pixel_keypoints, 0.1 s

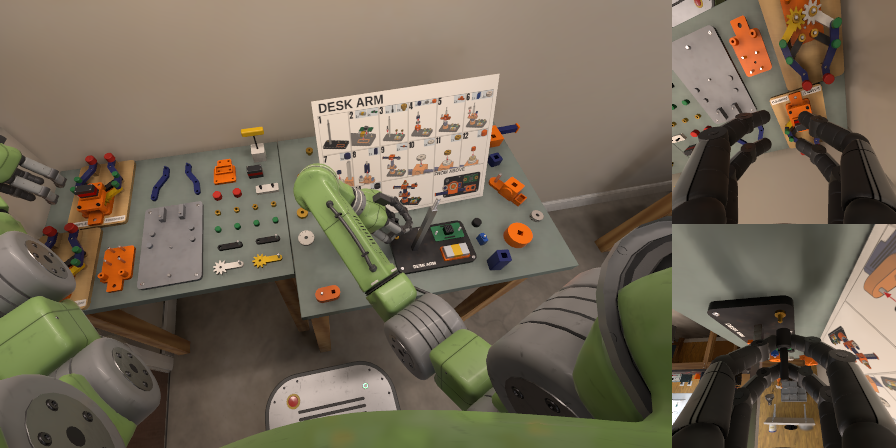R 151 0 753, 74 27 62, -10 -87 49, 7, tips 18 -11 146, 18 12 146, -18 5 145, -18 -5 145. L -580 -68 644, 2 34 94, -99 -14 8, 30, tips 18 23 147, 18 -23 146, -18 -22 146, -18 23 147. Base. Camera 726, 0 -49 -87

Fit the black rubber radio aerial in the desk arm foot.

R531480512566508512565497507t500516493i500477489m500480490r500520489 L147399500196445501221451500t500500500i500499500m500500500r500500500 B500500500
